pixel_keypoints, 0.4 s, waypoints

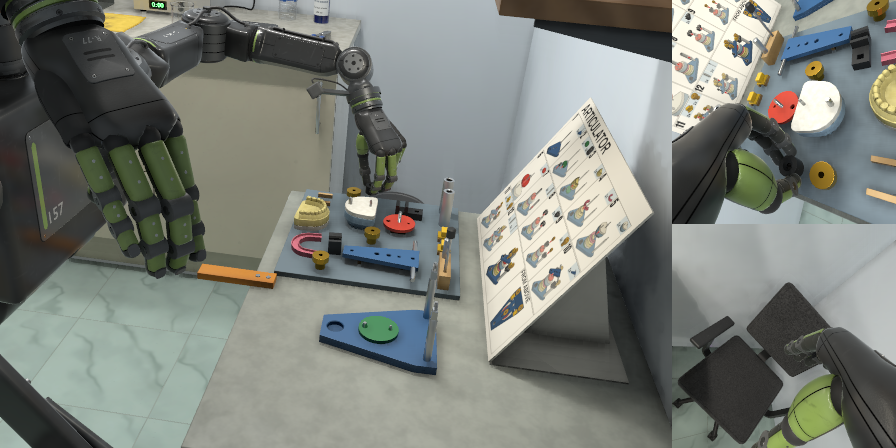R -146 -5 525, -7 87 49, 73 38 -57, 96, tips 15 -12 123, 21 106 124, 4 106 125, -13 107 122, -28 104 102. L 69 -77 1344, -7 87 49, -55 -44 71, 16, tips 15 -32 123, 24 -64 125, 6 -63 125, -10 -42 56, -22 -42 51. Base. Camera 645, 7 -87 -49

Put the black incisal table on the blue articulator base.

R291252500263447500352535500 L539334446529424445537431452t500494498i499505499m501502499r499499499l501501501 B500500500
